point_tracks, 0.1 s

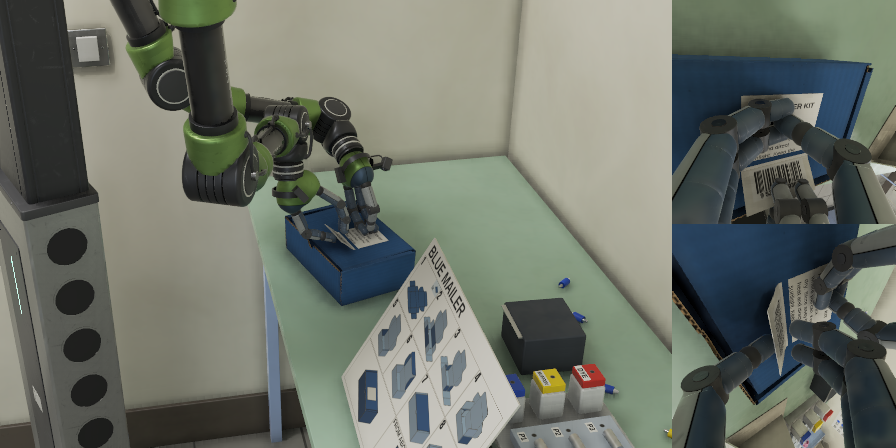R -1 13 1917, 64 67 36, 72 -69 0, 10, tips 0 -14 145, 12 13 146, -12 13 146. L 67 7 1957, 23 96 12, 40 1 -92, 0, tips 0 0 142, 12 0 144, -12 0 144. Base. Camera 1043, 0 -87 -48
0: (294.2, 187.6, 1.874)
1: (329.1, 235.1, 1.917)
2: (340.3, 224.4, 1.917)
3: (0.000, -0.014, 0.145)
4: (0.012, 0.013, 0.146)
5: (-0.012, 0.013, 0.146)
10: (354.4, 168.0, 1.943)
11: (370.5, 226.4, 1.948)
12: (366.2, 226.3, 1.966)
13: (0.000, 0.000, 0.142)
14: (0.012, 0.000, 0.144)
15: (-0.012, 0.000, 0.144)
base: (0.000, 0.000, 0.000)

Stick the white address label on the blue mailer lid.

0: (304.5, 181.6, 1.876)
1: (328.4, 235.9, 1.917)
2: (341.3, 227.2, 1.921)
3: (0.000, -0.014, 0.146)
10: (354.2, 169.7, 1.944)
11: (370.2, 228.2, 1.949)
12: (365.8, 228.0, 1.968)
13: (0.000, -0.018, 0.131)
14: (0.012, 0.015, 0.135)
15: (-0.012, 0.014, 0.136)
